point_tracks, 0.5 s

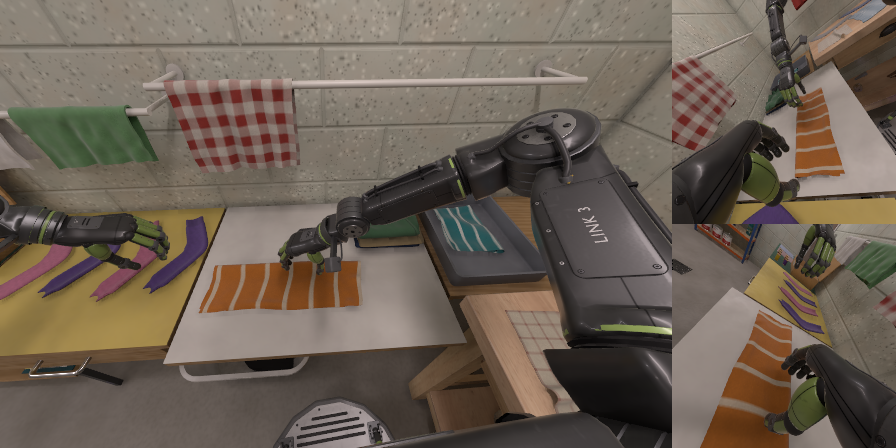R -85 114 586, -7 69 72, -98 -18 8, 68, tips 15 5 124, 21 88 125, 4 88 125, -13 89 122, -27 87 110. L -406 76 488, 19 63 75, -90 42 -12, 42, tips 15 -18 124, 21 -75 126, 4 -75 126, -13 -76 121, -28 -78 110. Base. Head -8 45. Camera 588, 0 -71 -71
0: (300.2, 236.8, 0.500)
1: (318.7, 270.3, 0.582)
2: (285.8, 263.7, 0.590)
3: (0.015, 0.005, 0.124)
4: (0.021, 0.088, 0.125)
5: (0.004, 0.088, 0.125)
6: (-0.013, 0.089, 0.122)
7: (-0.027, 0.087, 0.110)
10: (91.0, 223.2, 0.398)
11: (132.3, 264.7, 0.485)
12: (161.1, 252.1, 0.492)
13: (0.015, -0.018, 0.124)
14: (0.021, -0.075, 0.126)
15: (0.004, -0.075, 0.126)
16: (-0.013, -0.076, 0.121)
17: (-0.028, -0.078, 0.110)
base: (0.000, 0.000, 0.000)
head: (-0.139, 0.785)

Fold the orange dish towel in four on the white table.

0: (279.9, 244.1, 0.519)
1: (303.6, 273.3, 0.604)
2: (270.1, 272.7, 0.603)
4: (0.021, 0.089, 0.125)
5: (0.004, 0.089, 0.125)
6: (-0.013, 0.090, 0.122)
7: (-0.027, 0.091, 0.108)
10: (75.4, 219.3, 0.383)
11: (126.6, 260.9, 0.473)
12: (154.8, 240.7, 0.487)
13: (0.015, -0.017, 0.124)
14: (0.021, -0.076, 0.126)
15: (0.004, -0.076, 0.126)
16: (-0.013, -0.078, 0.121)
17: (-0.028, -0.079, 0.110)
head: (-0.142, 0.786)
